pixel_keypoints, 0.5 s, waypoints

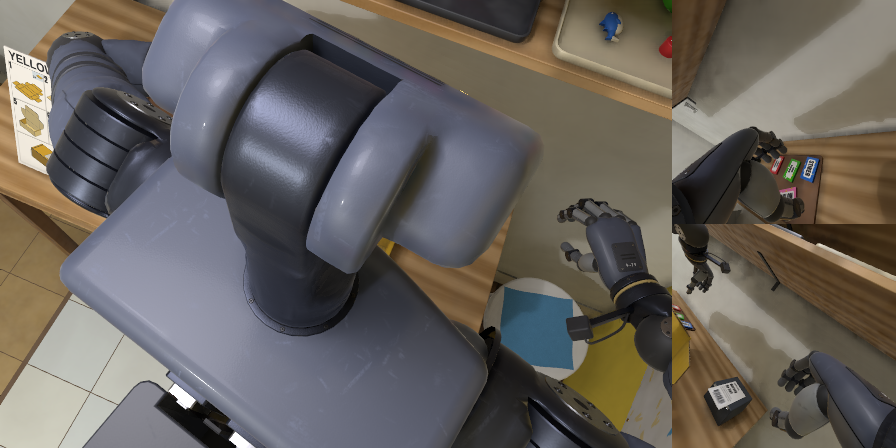R 360 14 795, -12 -14 98, -6 -99 -15, 30, tips 15 24 124, 21 69 125, 4 70 125, -12 70 122, -28 72 109. L -87 -267 930, -14 18 97, 23 96 -14, 65, tips 15 -6 124, 21 -87 125, 4 -87 125, -13 -88 122, -27 -89 109. Base. Camera 1812, 8 -40 -91

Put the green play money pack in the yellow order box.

R779535497728536497728489497t500500500i500500500m500500500r500501500l500499500 L454230497456316497445246498t500500500i500500500r500500500l500499500 B524500489
